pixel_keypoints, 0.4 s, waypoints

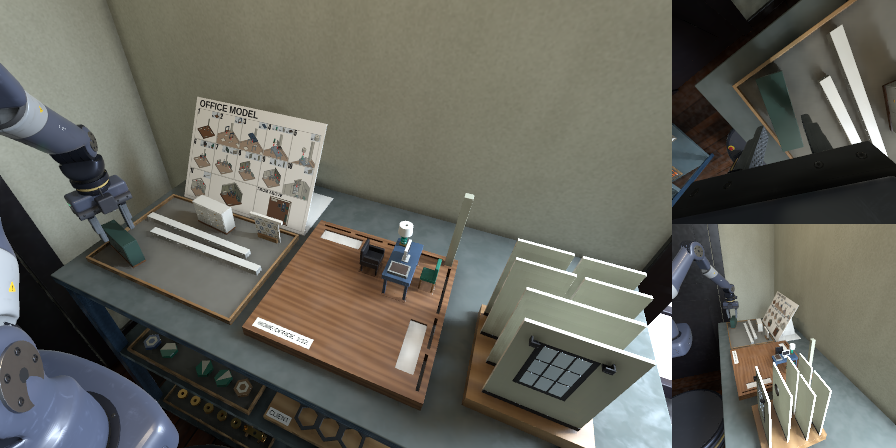R -520 13 844, -1 76 65, 65 -49 58, 50. Base. Camera 660, 1 -76 -65

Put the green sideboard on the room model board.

R267462526273532524302510523 B500500500
